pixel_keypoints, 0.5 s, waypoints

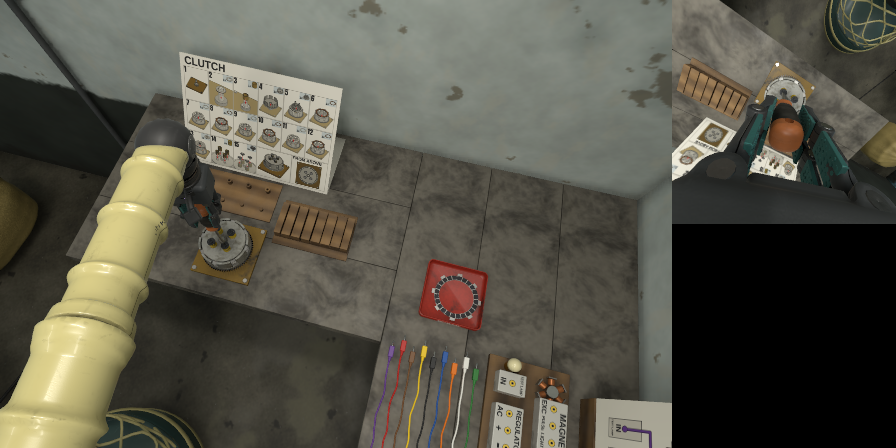R -266 -22 879, -1 42 91, -100 -1 -1, 31. Base. Camera 1071, 0 -40 -91

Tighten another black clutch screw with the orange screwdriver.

R349437501371476505366488496 B500500500
